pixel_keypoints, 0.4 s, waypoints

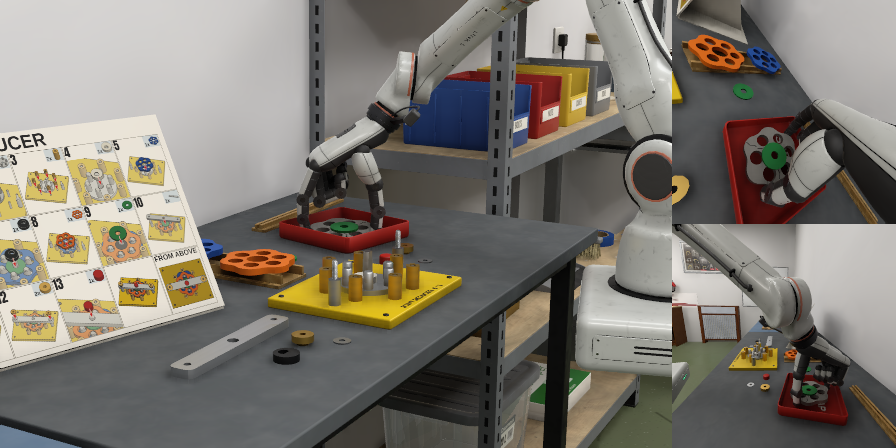R 5 0 2003, 0 97 23, -100 2 -5, 73, tips 22 1 177, 21 126 178, 9 64 89, -14 61 80, -31 59 73. Base. Camera 501, 0 -97 -24

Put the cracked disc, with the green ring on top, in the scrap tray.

R502400500531498500473499500t500492500i500511500m500499504r500499502l500499502 B500500500
